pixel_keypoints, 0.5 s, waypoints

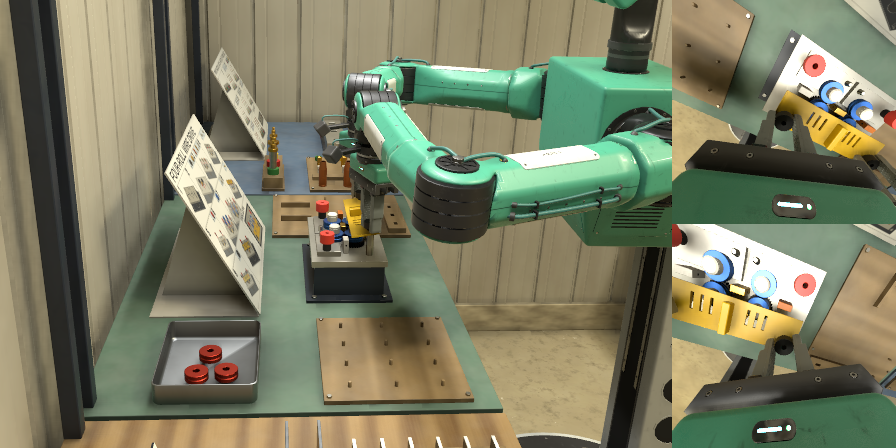R 52 -63 1556, -2 93 36, -55 -31 77, 26. L 65 -2 1400, -3 93 36, -39 -34 85, 25. Base. Camera 633, 3 -93 -36

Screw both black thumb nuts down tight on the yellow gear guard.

R526367500519456502529449499 L537403500541493496526501505 B500500500
